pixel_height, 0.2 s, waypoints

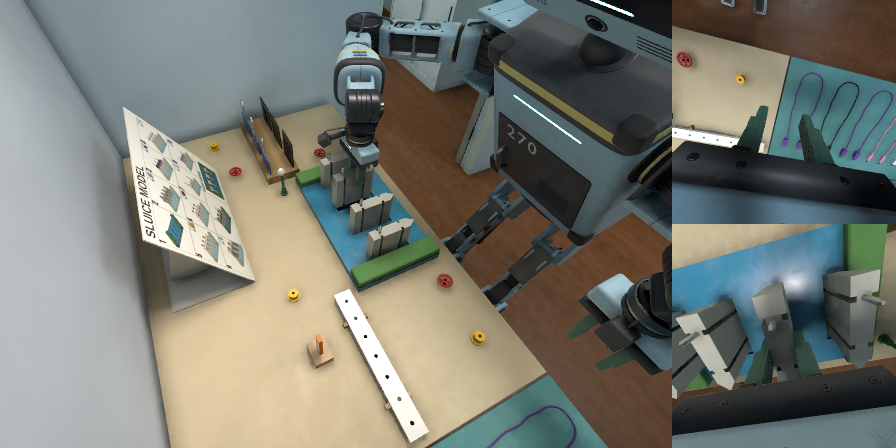R 61 644 652, 0 100 -1, -44 1 90, 26. L 391 525 175, 1 100 0, 44 0 -90, 41. Base. Camera 757, 1 79 61, 100 -1 0

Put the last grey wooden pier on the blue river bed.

R356177110500500500475 L590346232
